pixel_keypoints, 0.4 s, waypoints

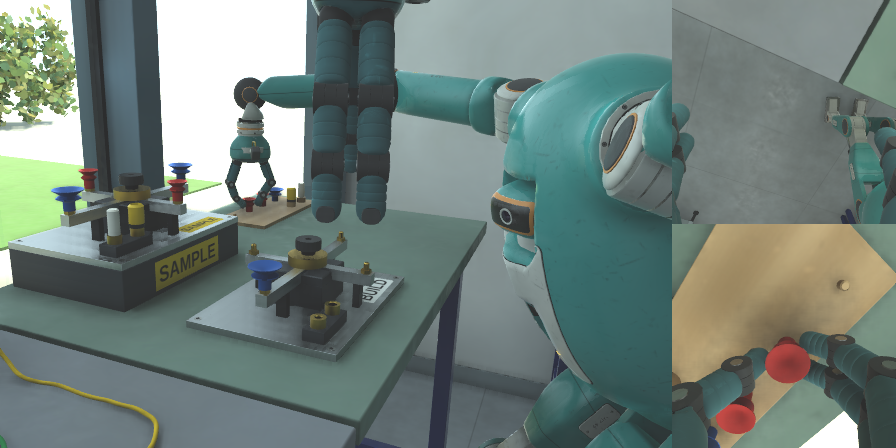R -195 -55 1302, -4 97 25, -94 5 -34, 20, tips 0 -18 146, 12 19 147, -12 18 147. L 9 -35 365, -3 96 26, 4 -26 96, 126, tips 0 75 145, 12 -74 147, -12 -74 147. Base. Camera 1150, 3 -96 -26

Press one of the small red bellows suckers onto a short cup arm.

R414384500419462497409463502t500514494i500489496m500489496
